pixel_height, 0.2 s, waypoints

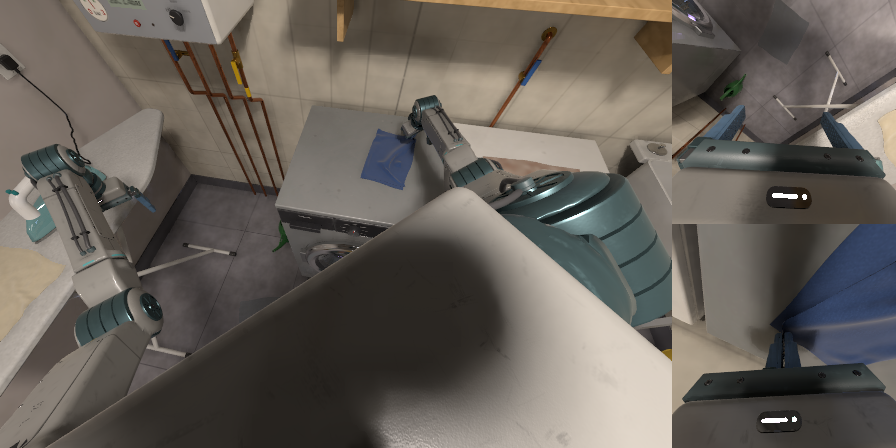R 310 707 809, 9 89 44, -89 27 -37, 2. L -575 596 353, 0 100 0, -83 0 -56, 110. Camera 744, 0 87 49, 100 0 0

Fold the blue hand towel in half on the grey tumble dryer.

R414135030500500500498 L128217147500500500500
